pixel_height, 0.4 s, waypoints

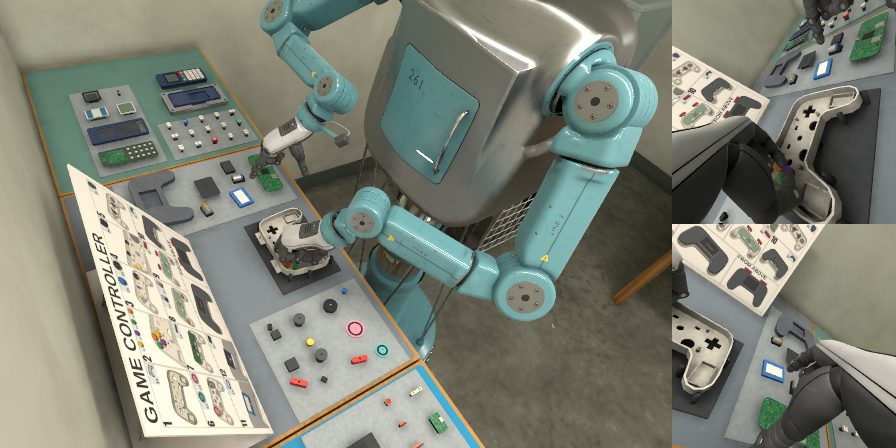R -22 687 718, 0 100 -1, -97 0 -23, 72, tips 15 -12 123, 15 105 124, 6 44 74. L 35 733 515, 0 100 0, 100 0 -8, 1, tips 18 -34 106, 18 -58 108, 7 -43 70. Base. Camera 756, 12 76 64, 99 -15 0

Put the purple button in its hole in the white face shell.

R278172069500499500500t500500500i500500500m500500500 L297261022500500500503t500502500i500497500m500500500 B500500500
